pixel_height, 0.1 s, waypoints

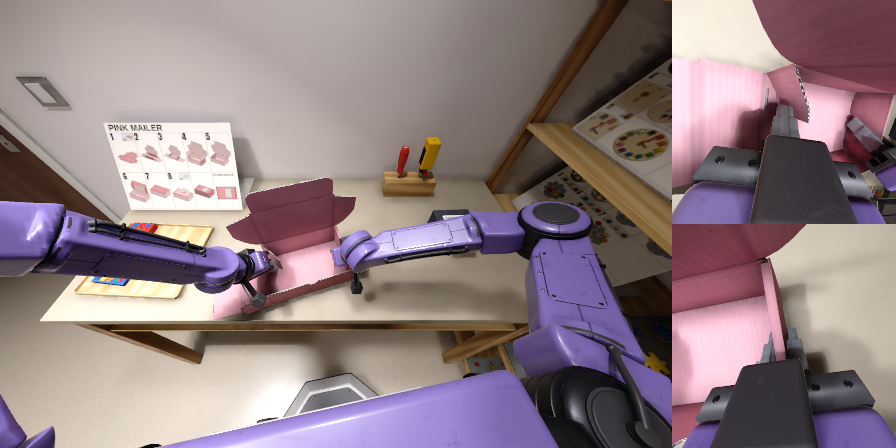R 22 591 376, -16 85 50, 95 -1 31, 13. L -187 578 326, 27 82 50, 87 -43 24, 0. Base. Camera 616, 0 76 65, 100 0 0

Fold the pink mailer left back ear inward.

R342255012503501499491 L279258034500492521500 B500500500
